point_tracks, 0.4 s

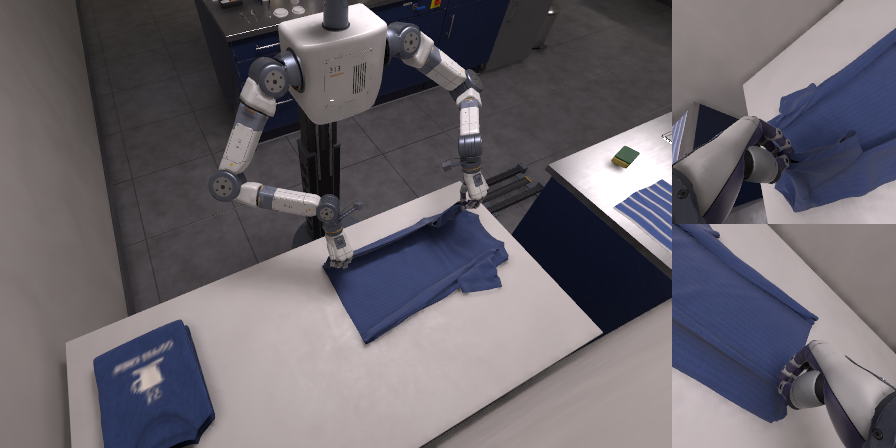R 21 119 1267, -8 45 89, 45 81 -37, 0, tips 15 46 121, 17 58 125, 4 54 124, -12 52 122, -28 54 109. L 452 -74 1290, -9 46 88, -51 -78 35, 0, tips 16 -50 120, 25 -57 125, 3 -56 125, -13 -51 122, -28 -54 109. Base. Camera 1183, 0 -59 -81
0: (344.5, 243.1, 1.161)
1: (339.7, 254.5, 1.271)
2: (342.3, 259.4, 1.263)
3: (0.015, 0.046, 0.121)
4: (0.017, 0.058, 0.125)
5: (0.004, 0.054, 0.124)
6: (-0.012, 0.052, 0.122)
7: (-0.028, 0.054, 0.109)
10: (476.6, 183.6, 1.184)
11: (460.2, 200.1, 1.293)
12: (463.8, 204.4, 1.286)
13: (0.016, -0.050, 0.120)
14: (0.025, -0.057, 0.125)
15: (0.003, -0.056, 0.125)
16: (-0.013, -0.051, 0.122)
17: (-0.028, -0.054, 0.109)
base: (0.000, 0.000, 0.000)

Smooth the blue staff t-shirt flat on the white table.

0: (349.6, 254.3, 1.158)
1: (342.7, 261.7, 1.271)
2: (345.3, 266.8, 1.266)
3: (0.019, 0.073, 0.106)
4: (0.019, 0.037, 0.116)
5: (0.005, 0.048, 0.121)
10: (486.1, 205.0, 1.181)
11: (467.3, 217.1, 1.294)
12: (470.6, 221.7, 1.288)
13: (0.020, -0.074, 0.106)
14: (0.020, -0.038, 0.117)
15: (0.004, -0.047, 0.120)
16: (-0.013, -0.052, 0.122)
17: (-0.028, -0.053, 0.109)
